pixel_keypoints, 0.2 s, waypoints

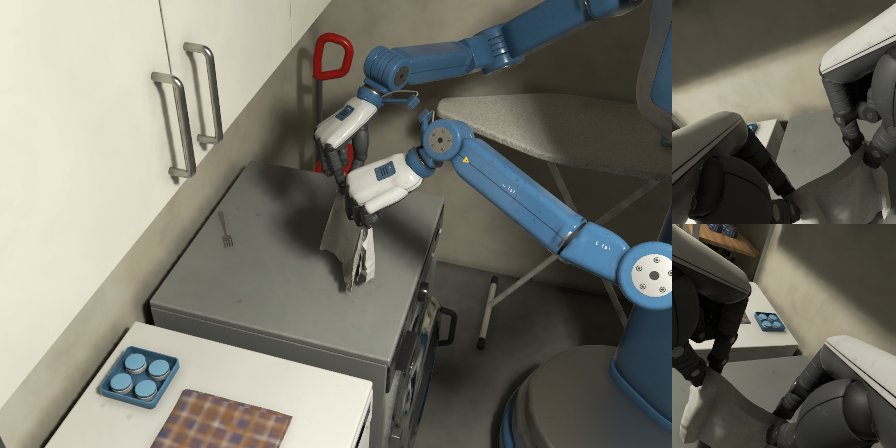R 20 -86 1631, 3 88 48, -89 24 -40, 0, tips 21 53 178, 25 72 178, 9 64 89, -14 62 79, -31 60 72. L 58 -13 1542, -13 63 77, 97 -7 22, 0, tips 19 -53 177, 24 -73 178, 9 -64 89, -14 -61 79, -31 -60 71. Camera 2044, 0 -77 -64

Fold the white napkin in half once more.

R499369500510438502501444500t503532488i504470486m500500500r499500500l501500500 L538430504536485505525489503t505468488i506531486m500500500r500499500l500500500
